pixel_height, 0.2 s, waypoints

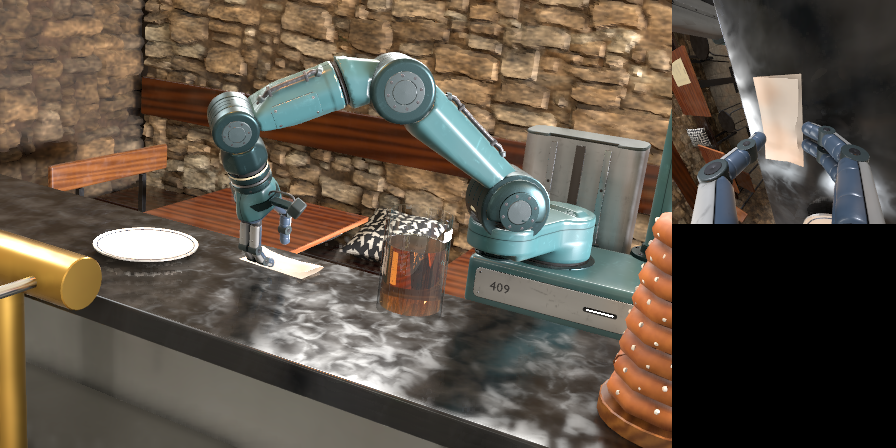R -60 401 1199, 27 88 38, -52 47 -72, 35, tips 0 -25 122, 10 24 123, -10 24 123. Camera 435, 2 28 96, 100 -9 0

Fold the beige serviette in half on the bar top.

R274238046496499503499t500500500i500500500m500500500
